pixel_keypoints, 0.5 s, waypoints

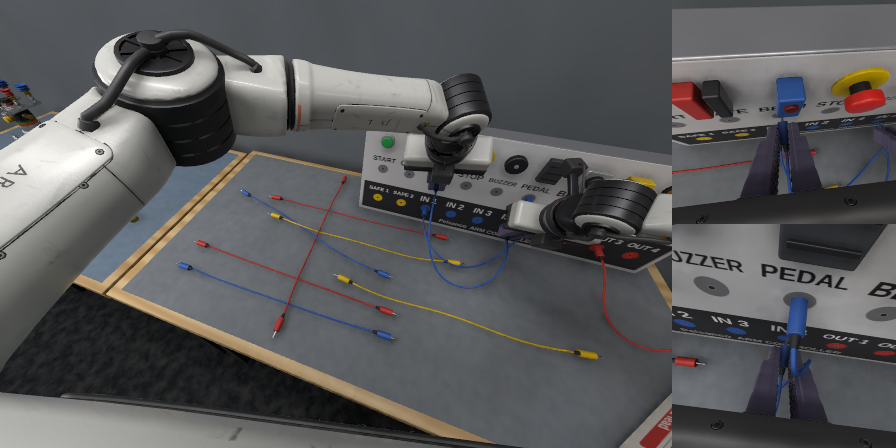R 407 21 565, 18 16 97, 95 24 -21, 12. L 225 -89 534, 30 19 94, 93 14 -33, 12. Base. Head 6 50. Camera 508, 0 -65 -76

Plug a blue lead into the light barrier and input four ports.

R702492520665503514674506518 L604397524603433523593431516 B500500500
